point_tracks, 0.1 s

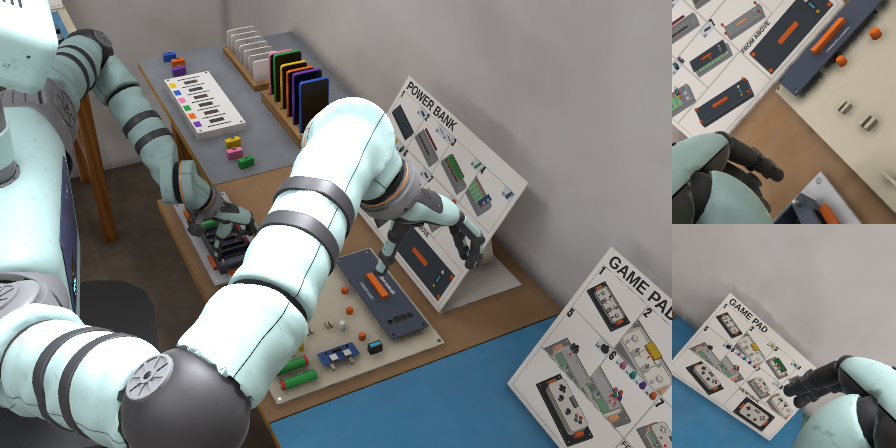R 98 41 862, -2 77 63, 97 -13 20, 81, tips 13 -10 103, 18 89 104, 3 89 105. L -188 45 1525, -2 77 63, -90 26 -35, 51, tips 12 4 104, 13 -83 105, 5 -36 62. Base. Camera 1064, 2 -77 -63
0: (435.1, 171.6, 0.786)
1: (380.0, 267.3, 0.852)
2: (466.9, 254.1, 0.872)
3: (0.013, -0.010, 0.103)
4: (0.018, 0.089, 0.104)
5: (0.003, 0.089, 0.105)
10: (234.5, 197.1, 1.449)
11: (220.6, 251.1, 1.512)
12: (255.3, 241.2, 1.537)
13: (0.012, 0.004, 0.104)
14: (0.013, -0.083, 0.105)
15: (0.005, -0.036, 0.062)
base: (0.000, 0.000, 0.000)

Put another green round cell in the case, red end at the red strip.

0: (435.0, 171.8, 0.785)
1: (379.9, 267.5, 0.851)
2: (466.8, 254.2, 0.871)
10: (244.8, 214.3, 1.408)
11: (230.2, 269.2, 1.471)
12: (265.6, 258.7, 1.496)
